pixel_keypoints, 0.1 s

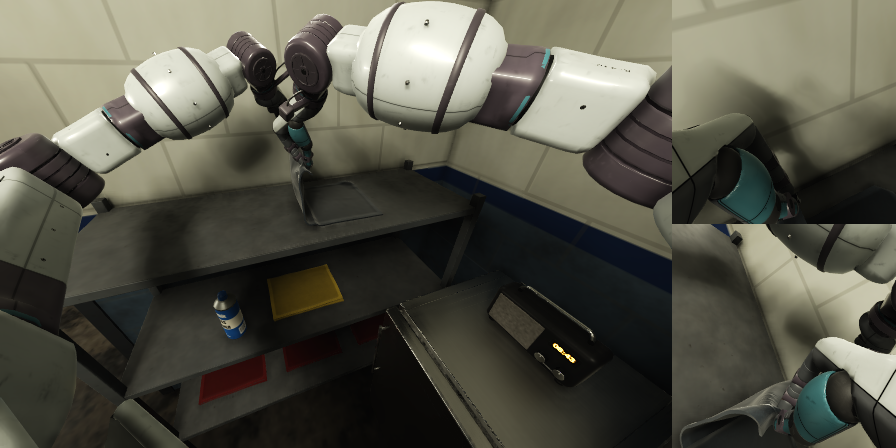R -78 -167 584, 24 58 77, -78 -36 52, 0, tips 21 53 153, 24 74 155, 9 56 79. L -138 -280 734, 29 73 62, 27 55 -79, 0, tips 22 -43 154, 26 -63 155, 9 -56 78. Head 25 33. Camera 1563, 0 -84 -54

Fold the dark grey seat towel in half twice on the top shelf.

R449338500473405496466401503t504528488i506470487 L441313500t502467488i505530486m500500500
